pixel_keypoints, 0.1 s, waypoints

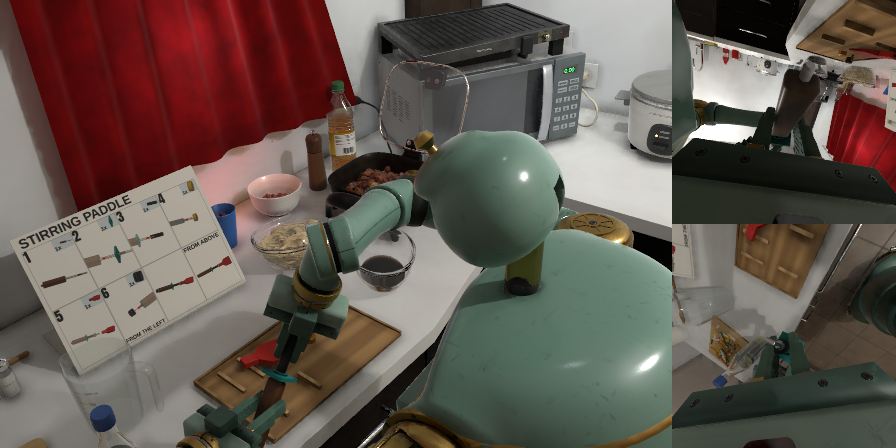R -73 192 1001, -33 77 55, 94 34 8, 15. L -101 272 995, 61 -34 72, -79 -26 55, 26. Base. Camera 1801, -8 -86 -51

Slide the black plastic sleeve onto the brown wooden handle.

R476604502445686501458692500 L376832500430759493439768507 B500500500
